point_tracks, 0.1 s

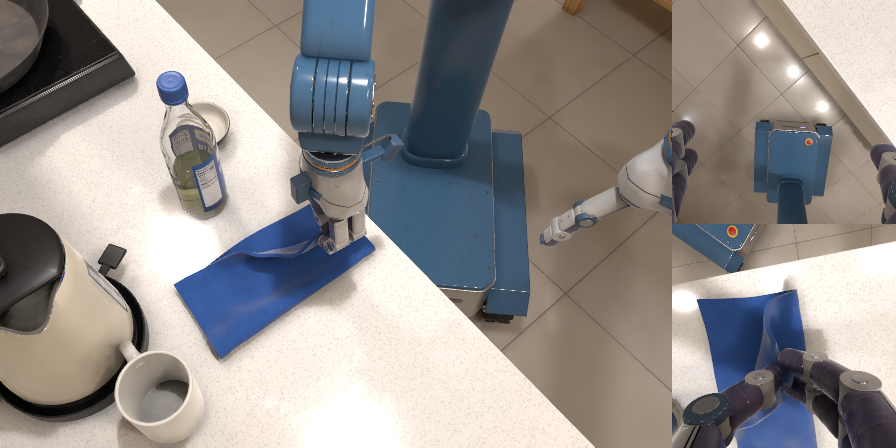R -6 7 778, -2 51 86, 53 73 -43, 0, tips 0 -5 146, 12 4 147, -12 6 148. L 296 17 665, -2 50 86, -100 -8 3, 126, tips 0 75 145, 12 -74 147, -12 -74 147. Camera 765, 2 -50 -86
0: (330.7, 169.8, 0.675)
1: (325.2, 222.5, 0.783)
2: (334.1, 234.8, 0.774)
3: (0.000, -0.005, 0.146)
4: (0.012, 0.004, 0.147)
5: (-0.012, 0.006, 0.148)
10: (681.3, 173.0, 0.562)
11: (553.4, 234.5, 0.667)
12: (697.8, 245.8, 0.664)
13: (0.000, 0.075, 0.145)
14: (0.012, -0.074, 0.147)
15: (-0.012, -0.074, 0.147)

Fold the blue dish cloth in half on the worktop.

0: (324.5, 147.0, 0.694)
1: (322.3, 204.2, 0.799)
2: (327.5, 217.1, 0.789)
3: (0.000, 0.028, 0.123)
4: (0.012, -0.021, 0.132)
5: (-0.012, -0.021, 0.132)
10: (681.3, 172.8, 0.562)
11: (553.4, 234.4, 0.667)
12: (697.8, 245.7, 0.664)
